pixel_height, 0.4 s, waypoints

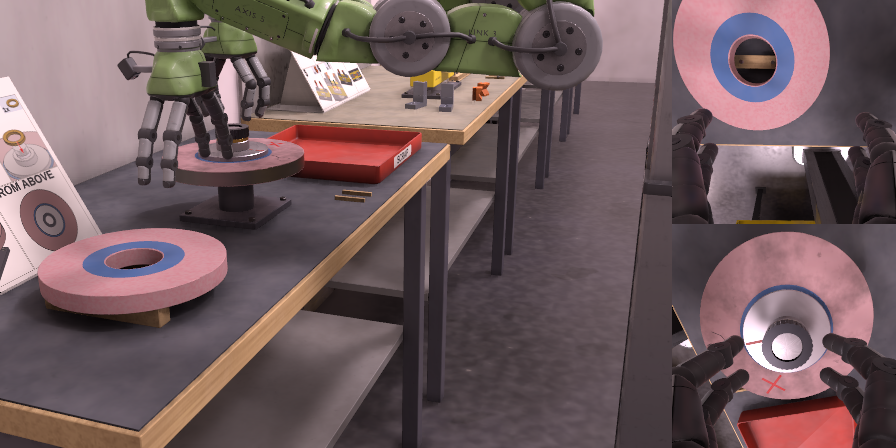R -185 248 1345, 0 100 0, -85 0 53, 72, tips 18 -44 147, 18 44 147, -18 44 147, -18 -44 147. L -204 258 1016, 0 100 0, 37 0 93, 126, tips 18 74 147, 18 -74 147, -18 -74 147, -18 74 147. Base. Camera 439, -1 33 95, 100 2 0

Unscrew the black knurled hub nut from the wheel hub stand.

R231111185500500500490t500505500i500495500m500495500r500505500 L187161181 B500500500
